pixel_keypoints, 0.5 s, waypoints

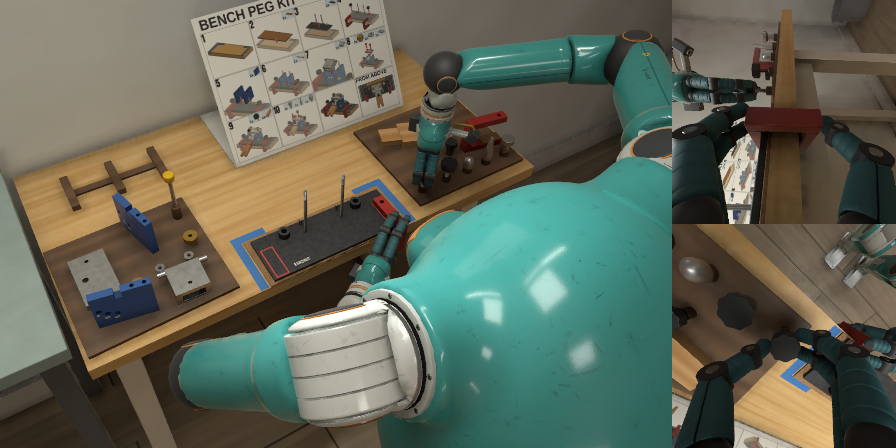R 175 -100 1259, -3 66 75, -27 72 -64, 24, tips 0 -22 145, 12 20 146, -12 19 146. L 117 23 1240, 43 -67 60, -4 65 76, 75, tips 0 46 145, 12 -46 147, -12 -45 146. Base. Camera 934, 3 -66 -75

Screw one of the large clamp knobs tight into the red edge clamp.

R597345492590409489587424497t500515495i500490497m500488496 L535582499558534494562496505t500476496i500523497m500523497 B500500500
